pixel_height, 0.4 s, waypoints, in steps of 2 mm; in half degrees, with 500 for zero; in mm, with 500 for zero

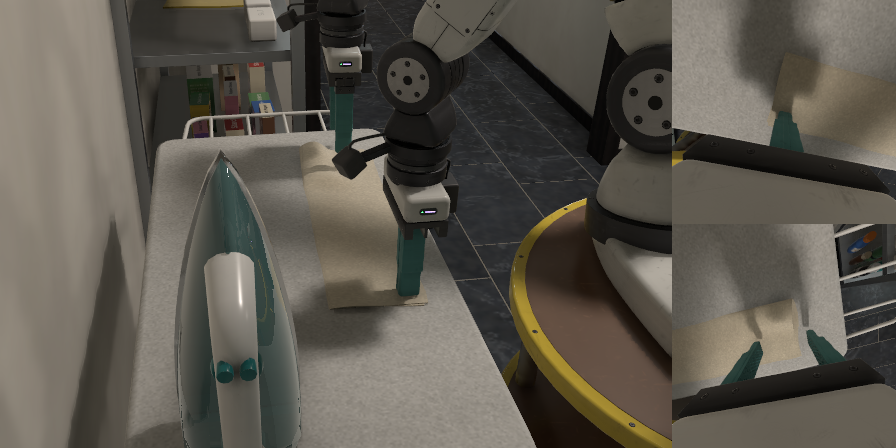R 10 486 1078, 0 100 0, -10 0 100, 76. L 88 516 721, 0 100 0, -15 0 99, 0. Camera 1411, 0 52 86, 100 -1 0

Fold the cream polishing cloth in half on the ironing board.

R343151446497500500500 L408284446499500500501
